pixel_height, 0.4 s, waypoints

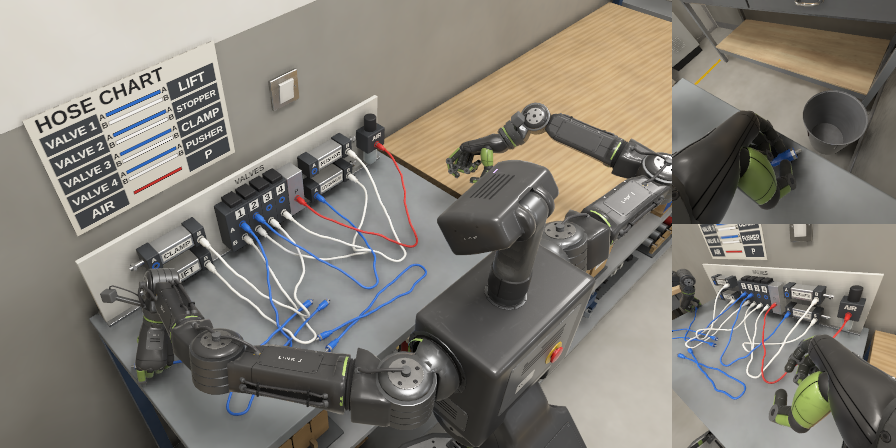R 273 965 1122, -36 74 -57, -84 0 54, 14, tips 17 27 106, 17 68 108, 6 43 74, -10 40 66, -21 39 60. L -470 1147 738, -36 92 17, -10 -22 97, 2, tips 18 -34 106, 18 -58 108, 6 -44 67, -10 -40 60, -21 -40 54. Base. Camera 1147, -3 70 72, 100 4 0

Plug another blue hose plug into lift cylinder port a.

R462181182500500500501t500499500i500500500m500500500r500500500l501500500 L141362015500500500498t502484491i503515490m500500496r500499497l500499497 B500500500
